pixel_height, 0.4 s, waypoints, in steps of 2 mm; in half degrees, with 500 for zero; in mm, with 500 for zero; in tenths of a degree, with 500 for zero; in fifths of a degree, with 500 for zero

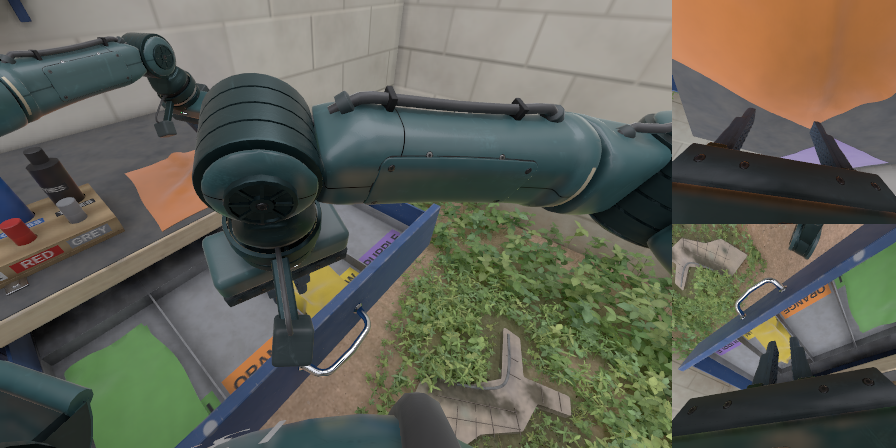R -55 273 199, -7 96 28, -89 7 -45, 17. L -261 282 617, 20 87 44, -91 0 41, 77. Base. Head 14 41. Camera 1175, 0 66 75, 100 0 0

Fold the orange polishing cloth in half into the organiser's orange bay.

R287287451 L203136452496450501475 B500500500
